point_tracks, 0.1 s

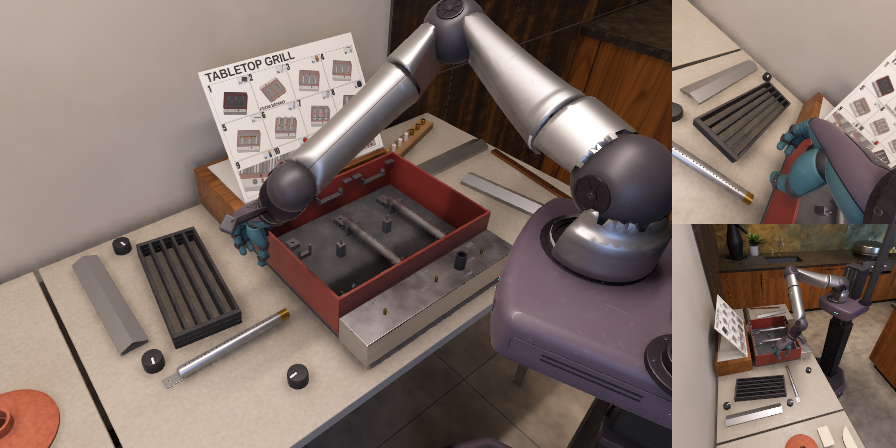R -155 56 978, 0 77 63, -67 -47 58, 32, tips 15 23 124, 24 71 125, 6 71 125, -10 40 66, -21 39 60. Base. Camera 833, 1 -77 -64
0: (246.4, 201.6, 0.902)
1: (261.2, 259.7, 0.963)
2: (245.2, 245.7, 0.993)
3: (0.015, 0.023, 0.124)
4: (0.024, 0.071, 0.125)
5: (0.006, 0.071, 0.125)
6: (-0.010, 0.040, 0.066)
7: (-0.021, 0.039, 0.060)
base: (0.000, 0.000, 0.000)

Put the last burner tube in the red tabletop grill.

0: (234.2, 233.5, 0.899)
1: (249.5, 290.0, 0.959)
2: (234.6, 274.6, 0.990)
4: (0.024, 0.070, 0.125)
5: (0.006, 0.070, 0.125)
6: (-0.010, 0.040, 0.065)
